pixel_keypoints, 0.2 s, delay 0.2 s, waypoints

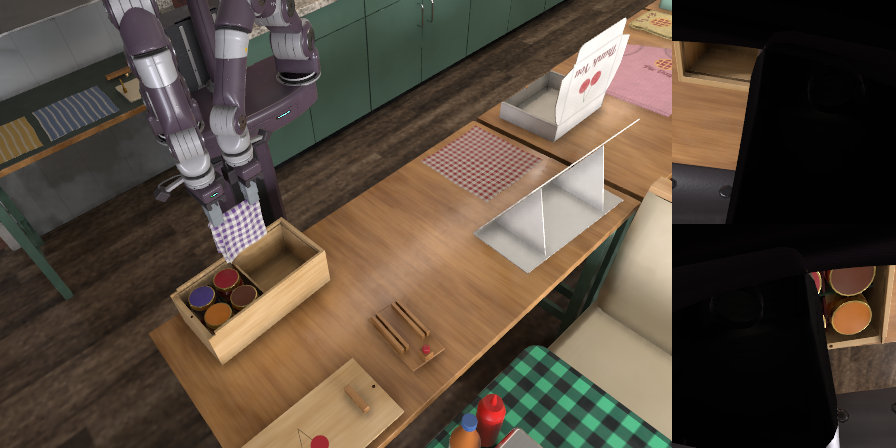R -284 -12 1185, 10 69 71, 67 48 -57, 3. L -207 -66 1229, 10 69 71, -67 -48 57, 2. Base. Camera 1092, -10 -69 -71

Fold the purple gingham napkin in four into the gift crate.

R365433501378488499381493502 L404400501414456499418460502 B500500500
